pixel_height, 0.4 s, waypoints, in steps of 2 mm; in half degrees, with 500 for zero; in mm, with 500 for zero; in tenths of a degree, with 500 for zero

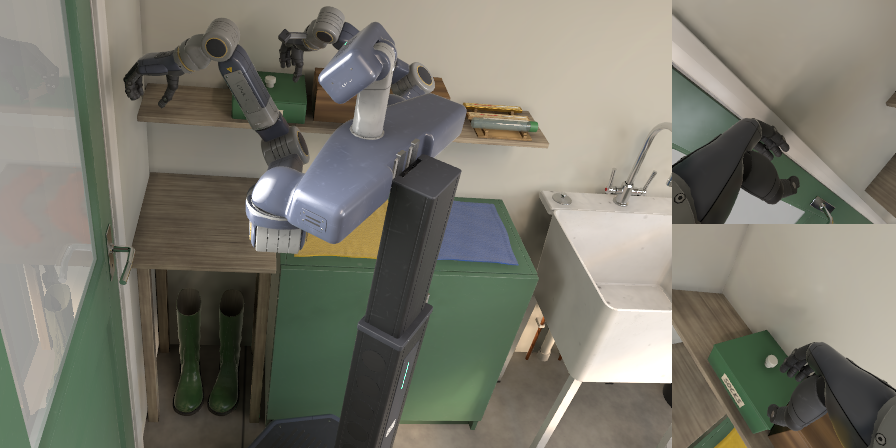R -31 779 1710, -8 98 15, -49 -18 86, 50, tips 14 15 124, 21 80 126, 4 80 125, -13 80 122, -27 82 110. L -322 706 1335, -26 96 6, 94 26 -22, 38, tips 15 -20 124, 21 -73 125, 4 -73 125, -13 -74 122, -28 -75 109. Base. Camera 2098, 7 60 80, 99 -12 0

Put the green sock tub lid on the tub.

done
